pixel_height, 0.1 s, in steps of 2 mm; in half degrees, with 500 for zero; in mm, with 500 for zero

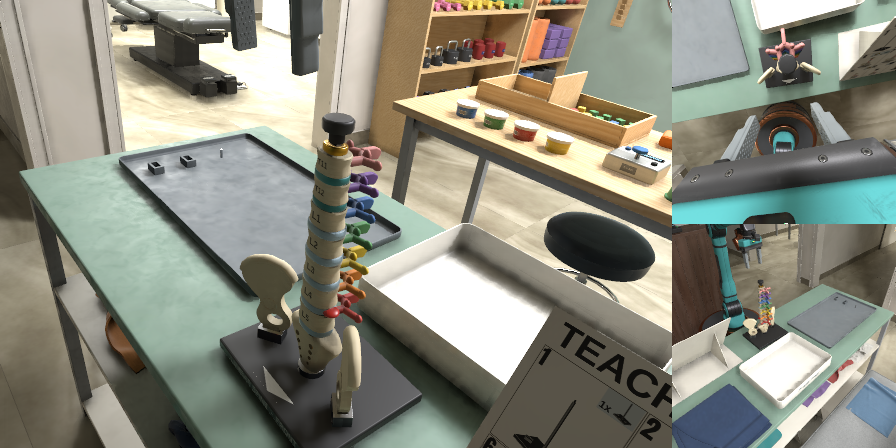R -42 89 418, 9 99 8, 67 0 -74, 72. Camera 1268, 5 52 85, 99 -10 0

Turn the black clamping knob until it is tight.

R208019598503500497506
